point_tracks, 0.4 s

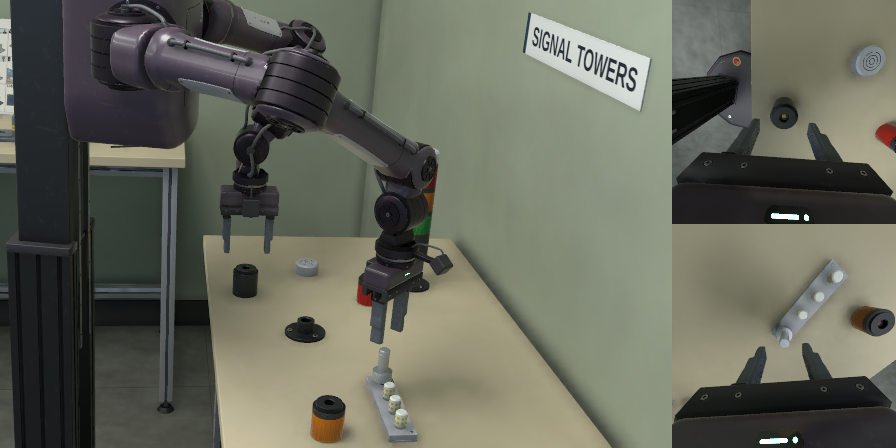R 84 172 1502, -9 94 34, -58 23 -78, 51. L -176 44 1819, -8 94 34, 98 2 19, 68. Base. Camera 1538, 8 -94 -34
0: (394.3, 260.7, 1.461)
1: (397.9, 321.6, 1.530)
2: (374.6, 335.6, 1.474)
10: (248.9, 187.8, 1.778)
11: (268.1, 245.5, 1.828)
12: (223.6, 245.1, 1.811)
base: (0.000, 0.000, 0.000)

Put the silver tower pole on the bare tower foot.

0: (394.1, 266.1, 1.467)
1: (397.6, 326.3, 1.536)
2: (374.6, 340.7, 1.480)
10: (248.8, 187.8, 1.778)
11: (268.0, 245.6, 1.827)
12: (223.5, 245.1, 1.811)
